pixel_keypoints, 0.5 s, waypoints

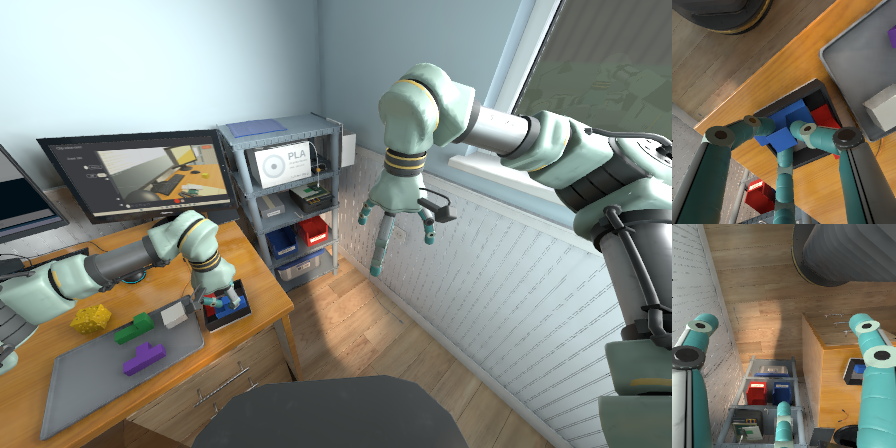R 104 32 442, 0 79 61, -100 4 -5, 142, tips 0 -82 147, 71 41 147, -71 41 147. L -293 204 598, -2 78 63, -86 30 -40, 21, tips 0 16 145, 18 -9 145, -18 -9 145. Base. Camera 612, 0 -79 -62

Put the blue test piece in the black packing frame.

R562442499591520500511525500 L378575515386620519396613508t500497498i488503495m512503495 B500500500
